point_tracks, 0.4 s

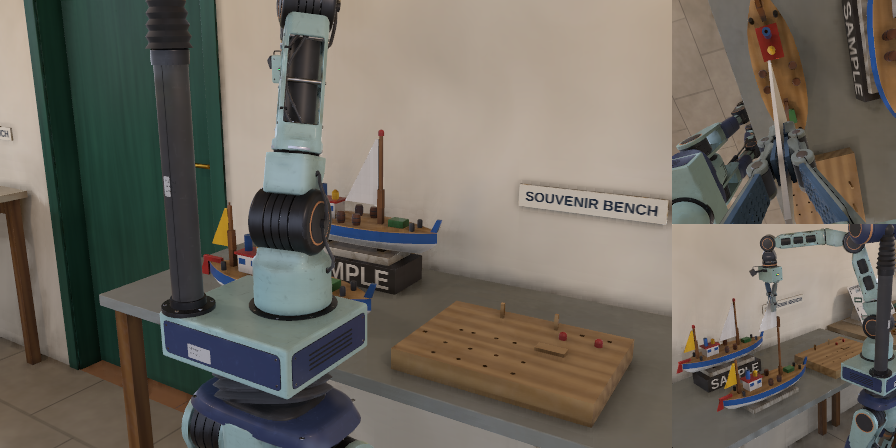R -87 -195 1544, 1 97 26, 57 -22 79, 3. Base. Camera 609, -1 -96 -26
0: (294.8, 82.4, 1.513)
1: (293.2, 137.2, 1.535)
2: (299.4, 136.0, 1.553)
base: (0.000, 0.000, 0.000)

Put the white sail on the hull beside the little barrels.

0: (294.8, 86.5, 1.515)
1: (293.6, 141.1, 1.539)
2: (299.0, 139.9, 1.554)
